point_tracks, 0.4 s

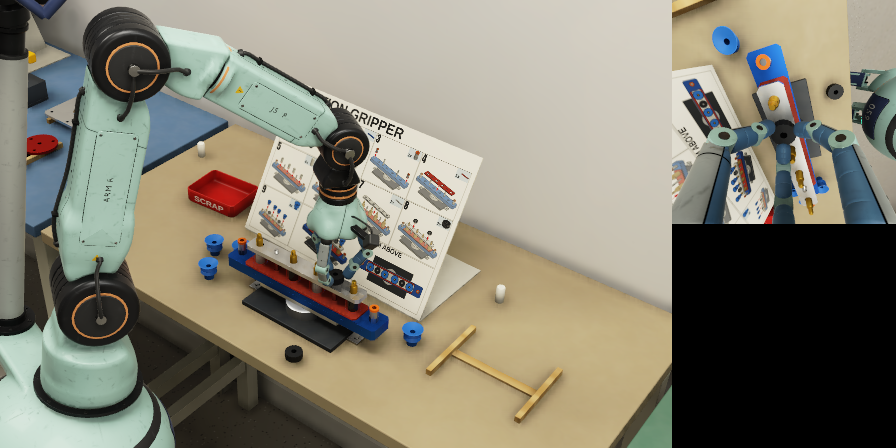R -1 78 1611, -3 82 58, -99 3 -10, 23, tips 0 -20 147, 15 12 147, -17 9 147. Base. Camera 1966, 2 -82 -58
0: (336.3, 210.3, 1.542)
1: (347.3, 270.1, 1.614)
2: (321.0, 271.1, 1.609)
3: (0.000, -0.020, 0.147)
4: (0.015, 0.012, 0.147)
5: (-0.017, 0.009, 0.147)
base: (0.000, 0.000, 0.000)

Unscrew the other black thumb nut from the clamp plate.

0: (337.2, 205.7, 1.537)
1: (347.7, 270.9, 1.597)
2: (322.7, 261.5, 1.615)
3: (0.000, -0.022, 0.147)
4: (0.018, 0.013, 0.147)
5: (-0.019, 0.010, 0.147)
